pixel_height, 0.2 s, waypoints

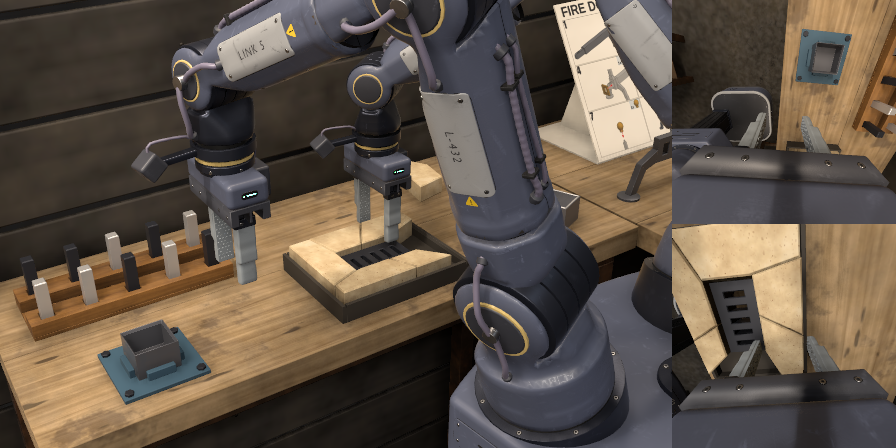R 44 594 1107, 0 100 -1, -52 1 86, 65. L -130 482 816, 0 100 0, -52 0 85, 50. Base. Camera 644, -1 47 88, 100 3 0

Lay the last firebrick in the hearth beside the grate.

R376216061 L234260163500500500500 B500500500
